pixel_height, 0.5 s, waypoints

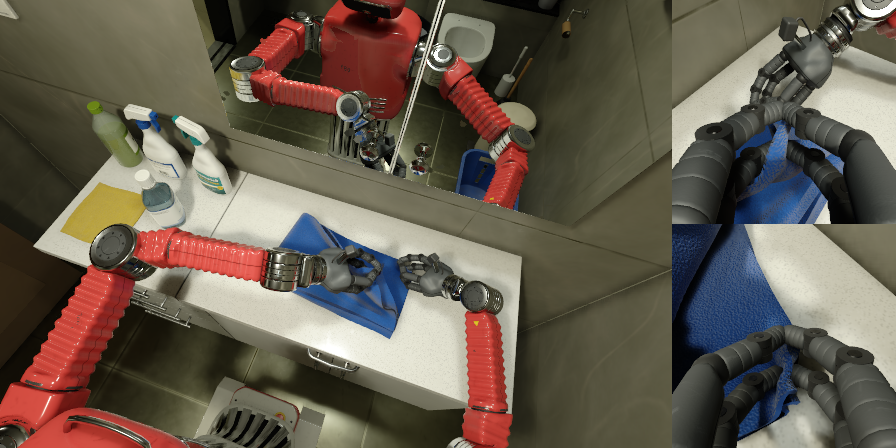R 234 881 365, -54 62 57, 72 0 69, 0, tips 19 -4 147, 18 5 148, -18 10 148, -18 -7 147. L 117 738 293, 80 56 22, 26 0 -96, 0, tips 18 4 147, 18 -6 148, -18 -9 148, -18 7 148. Camera 922, 4 87 49, 100 -5 0

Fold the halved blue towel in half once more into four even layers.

R405264042500500500501t500496500i500503499m500497499r500499500 L367279181t500475484i500540471m500541472r500461473
